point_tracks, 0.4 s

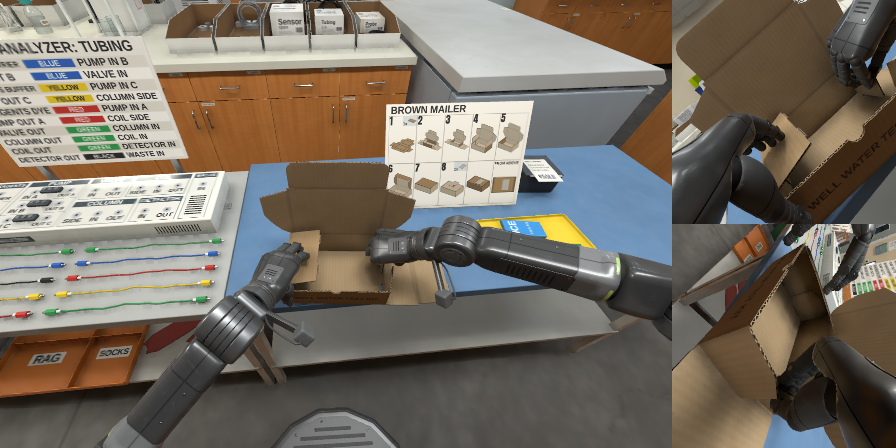R 112 86 672, 1 24 97, -100 -5 2, 0, tips 15 37 124, 23 49 125, 5 51 124, -13 51 122, -28 50 109. L -85 118 596, 12 32 94, -26 92 -29, 90, tips 15 6 124, 20 -100 126, 4 -99 126, -13 -100 121, -27 -97 106. Base. Head -3 46. Camera 1398, 0 -67 -74
0: (390.0, 251.2, 0.555)
1: (384.7, 258.1, 0.671)
2: (376.6, 257.6, 0.672)
3: (0.015, 0.037, 0.124)
4: (0.023, 0.049, 0.125)
5: (0.005, 0.051, 0.124)
6: (-0.013, 0.051, 0.122)
7: (-0.028, 0.050, 0.109)
10: (279.0, 267.6, 0.483)
11: (288.2, 302.4, 0.580)
12: (303.5, 252.9, 0.612)
13: (0.015, 0.006, 0.124)
14: (0.020, -0.100, 0.126)
15: (0.004, -0.099, 0.126)
16: (-0.013, -0.100, 0.121)
17: (-0.027, -0.097, 0.106)
base: (0.000, 0.000, 0.000)
head: (-0.050, 0.801)

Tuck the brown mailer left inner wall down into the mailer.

0: (389.9, 251.9, 0.557)
1: (384.7, 258.9, 0.673)
2: (376.6, 258.5, 0.673)
3: (0.019, 0.058, 0.116)
4: (0.019, 0.034, 0.118)
5: (0.004, 0.049, 0.123)
6: (-0.012, 0.050, 0.121)
7: (-0.027, 0.049, 0.109)
10: (274.6, 261.6, 0.492)
11: (280.3, 301.4, 0.582)
12: (306.1, 255.1, 0.618)
13: (0.015, 0.008, 0.124)
14: (0.022, -0.102, 0.125)
15: (0.004, -0.101, 0.126)
16: (-0.013, -0.102, 0.121)
17: (-0.028, -0.101, 0.104)
head: (-0.052, 0.800)
